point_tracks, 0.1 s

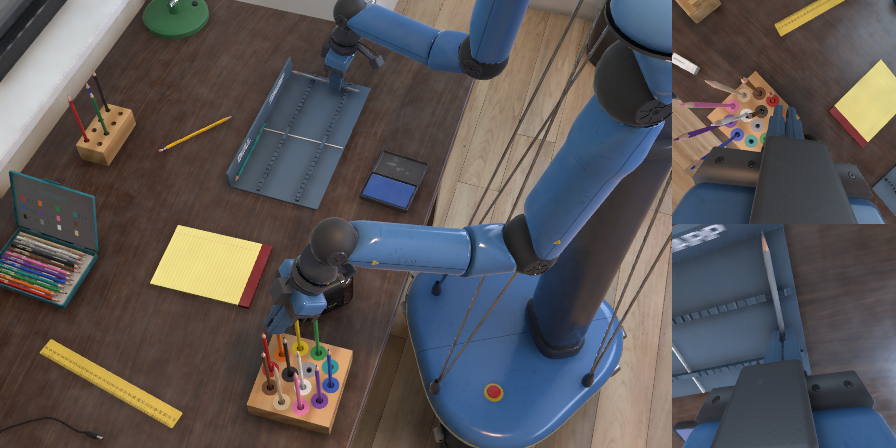R 0 -335 1866, -14 52 84, 38 -76 53, 6. L -103 172 1348, -45 65 62, -35 -76 55, 6. Base. Camera 1357, -2 -58 -82
0: (342.7, 46.0, 1.765)
1: (333.1, 85.5, 1.859)
2: (337.3, 78.2, 1.873)
10: (304.9, 281.1, 1.274)
11: (272.8, 316.9, 1.355)
12: (277.4, 329.3, 1.341)
base: (0.000, 0.000, 0.000)

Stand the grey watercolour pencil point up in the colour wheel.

0: (342.6, 45.9, 1.765)
1: (333.5, 84.6, 1.861)
2: (336.7, 79.0, 1.871)
10: (304.8, 281.5, 1.275)
11: (271.5, 313.7, 1.360)
12: (278.7, 333.4, 1.338)
